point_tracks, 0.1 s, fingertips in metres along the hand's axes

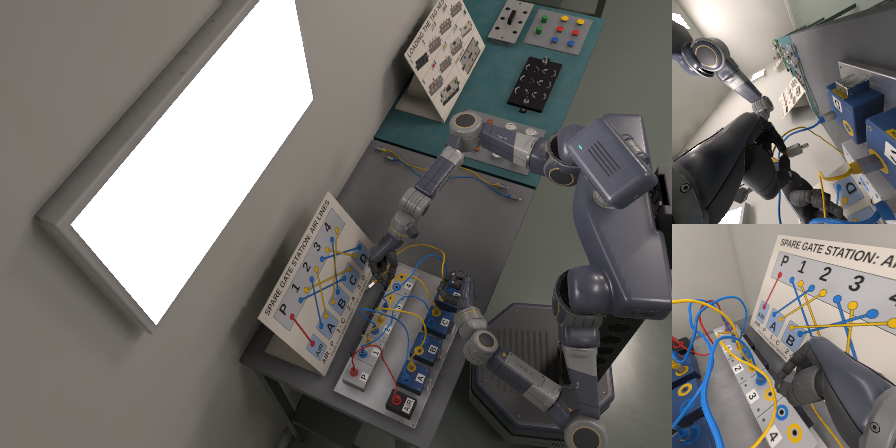R 140 159 1708, 18 91 37, -98 19 3, 0, tips 15 40 123, 16 54 125, 6 44 67, -10 41 59, -21 40 54. L 289 149 1655, -69 -39 61, -65 71 -28, 0, tips 16 -36 107, 19 -54 108, 7 -45 63, -10 -43 55, -22 -42 51. Base. Camera 1633, -11 -55 -83
0: (378.2, 241.3, 1.663)
1: (388.5, 279.0, 1.708)
2: (381.5, 280.4, 1.709)
3 thumb: (0.015, 0.040, 0.123)
4 index: (0.016, 0.054, 0.125)
5 middle: (0.006, 0.044, 0.067)
6 ring: (-0.010, 0.041, 0.059)
7 little: (-0.021, 0.040, 0.054)
10: (478.0, 298.4, 1.583)
11: (439.0, 280.4, 1.653)
12: (443.4, 275.0, 1.658)
13 thumb: (0.016, -0.036, 0.107)
14 index: (0.019, -0.054, 0.108)
15 middle: (0.007, -0.045, 0.063)
16 ring: (-0.010, -0.043, 0.055)
17 little: (-0.022, -0.042, 0.051)
base: (0.000, 0.000, 0.000)

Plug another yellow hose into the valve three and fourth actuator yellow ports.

0: (377.1, 230.2, 1.676)
1: (388.8, 267.7, 1.720)
2: (378.9, 269.6, 1.721)
3 thumb: (0.015, 0.030, 0.124)
4 index: (0.015, 0.064, 0.126)
5 middle: (0.006, 0.044, 0.069)
6 ring: (-0.010, 0.041, 0.065)
7 little: (-0.021, 0.039, 0.059)
10: (478.0, 298.3, 1.583)
11: (439.0, 280.2, 1.653)
12: (443.4, 274.8, 1.658)
13 thumb: (0.018, -0.044, 0.103)
14 index: (0.020, -0.047, 0.104)
15 middle: (0.007, -0.044, 0.063)
17 little: (-0.021, -0.041, 0.051)
